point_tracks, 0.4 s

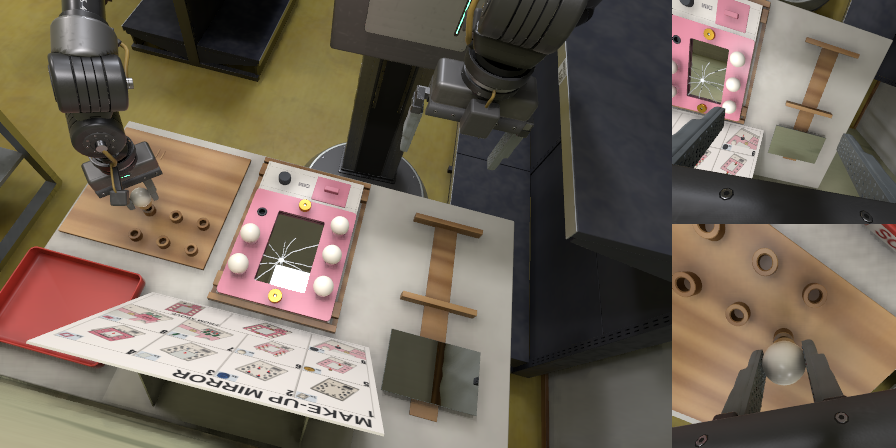R -379 -50 785, -10 47 88, -85 42 -32, 35. L 154 -100 542, -10 47 88, 98 21 0, 110. Base. Camera 767, 10 -47 -88
0: (117.1, 159.9, 0.680)
1: (154.5, 191.5, 0.794)
2: (126.0, 202.9, 0.777)
10: (488.1, 79.0, 0.437)
11: (496.8, 158.9, 0.542)
12: (402.2, 138.8, 0.542)
base: (0.000, 0.000, 0.000)

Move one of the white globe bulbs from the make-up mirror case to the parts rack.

0: (118.2, 160.5, 0.683)
1: (153.9, 192.4, 0.796)
2: (128.4, 202.7, 0.780)
10: (488.3, 78.8, 0.437)
11: (496.9, 158.8, 0.542)
12: (402.3, 138.8, 0.542)
